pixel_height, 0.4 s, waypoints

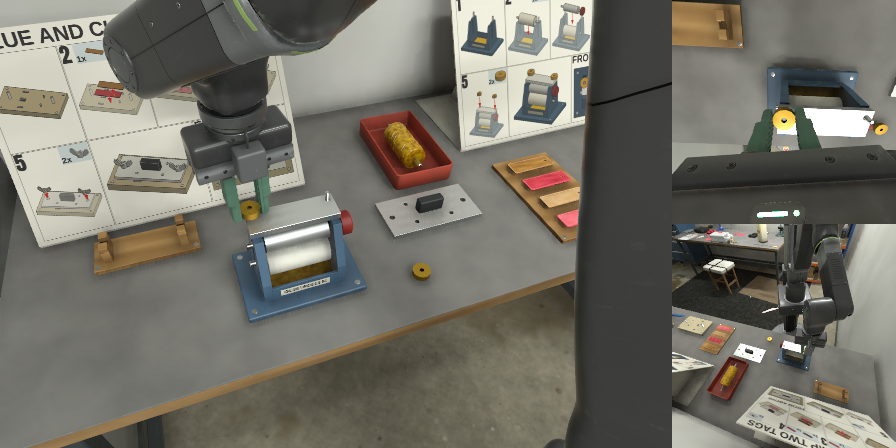R -100 402 411, 0 100 0, 89 0 46, 25. Base. Camera 535, 2 72 69, 100 -2 0

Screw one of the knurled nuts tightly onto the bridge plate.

R248206132500515500475 B500500500
